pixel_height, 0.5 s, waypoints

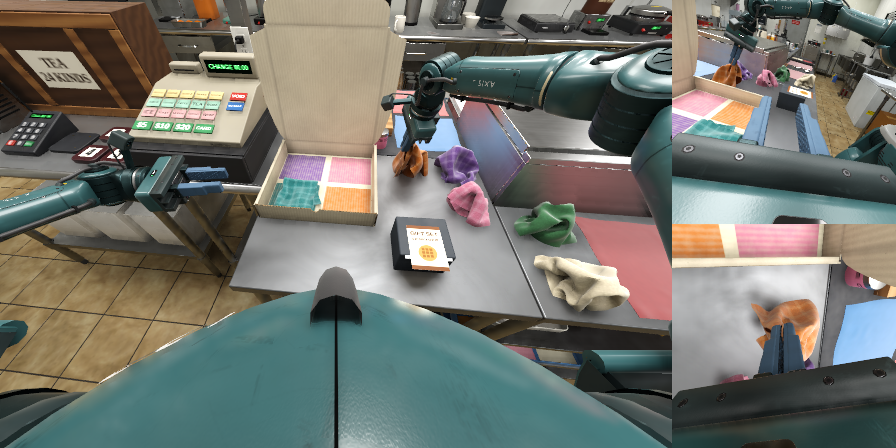R 197 364 566, -3 95 31, -10 -31 95, 2. L -230 292 336, 100 0 8, 8 0 -100, 30. Base. Head 0 52. Camera 496, 0 79 62, 100 0 0

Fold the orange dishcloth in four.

R407127195493492499498 L217179204 B500500500 E499500
